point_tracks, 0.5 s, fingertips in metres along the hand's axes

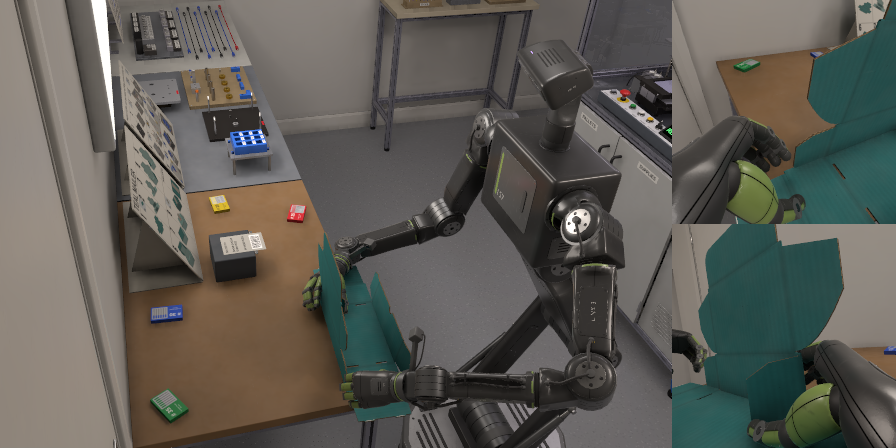R -14 212 1811, 9 88 -47, -71 -27 -65, 71, tips 29 12 125, 21 99 125, 4 96 125, -12 93 122, -27 94 107. L 63 350 1578, -11 24 96, 99 -1 12, 40, tips 15 -19 124, 21 -74 125, 4 -75 125, -12 -75 122, -28 -78 110. Base. Camera 1278, 4 -80 -60
0: (325.4, 263.7, 1.867)
1: (342.2, 309.8, 1.840)
2: (316.5, 302.9, 1.781)
3 thumb: (0.029, 0.012, 0.125)
4 index: (0.021, 0.099, 0.125)
5 middle: (0.004, 0.096, 0.125)
6 ring: (-0.012, 0.093, 0.122)
7 little: (-0.027, 0.094, 0.107)
10: (372.0, 379.2, 1.462)
11: (376.8, 380.3, 1.581)
12: (349.8, 381.3, 1.574)
13 thumb: (0.015, -0.019, 0.124)
14 index: (0.021, -0.074, 0.125)
15 middle: (0.004, -0.075, 0.125)
16 ring: (-0.012, -0.075, 0.122)
17 little: (-0.028, -0.078, 0.110)
base: (0.000, 0.000, 0.000)

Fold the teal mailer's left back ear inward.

0: (327.4, 267.7, 1.871)
1: (346.2, 314.1, 1.851)
2: (317.2, 307.1, 1.783)
3 thumb: (0.016, -0.001, 0.124)
6 ring: (-0.013, 0.094, 0.122)
7 little: (-0.027, 0.095, 0.107)
10: (340.3, 385.2, 1.463)
11: (343.5, 379.3, 1.585)
12: (316.7, 383.5, 1.573)
